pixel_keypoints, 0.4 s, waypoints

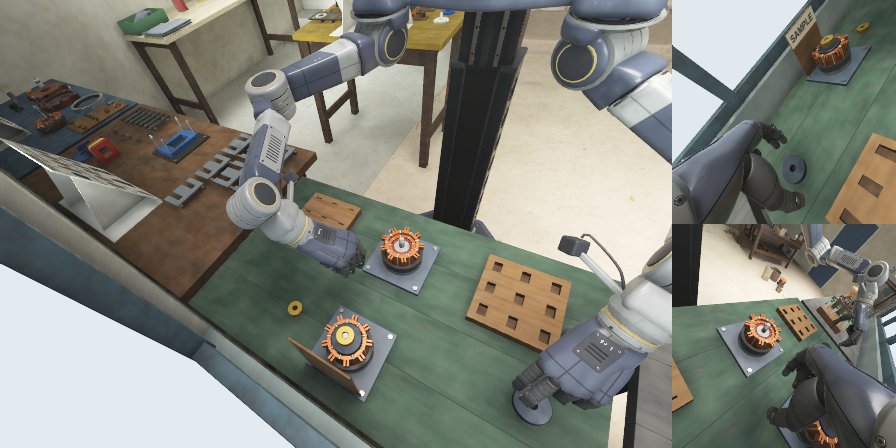R 16 82 627, 17 62 77, 98 0 -21, 33, tips 15 14 125, 15 79 126, 6 44 74, -10 40 66, -21 39 59. L 322 228 464, 17 61 77, 83 -51 22, 76, tips 15 -2 125, 24 -92 125, 6 -93 125, -10 -40 66, -21 -39 60. Base. Camera 1441, -17 -62 -77

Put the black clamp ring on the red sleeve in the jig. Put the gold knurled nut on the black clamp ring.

R459540513464576524485596498t500500500i500500500m500500500r500501499l501500499 L738735515725729513682790510t500500500i500500500m500500500r500500500l500500500 B500500500
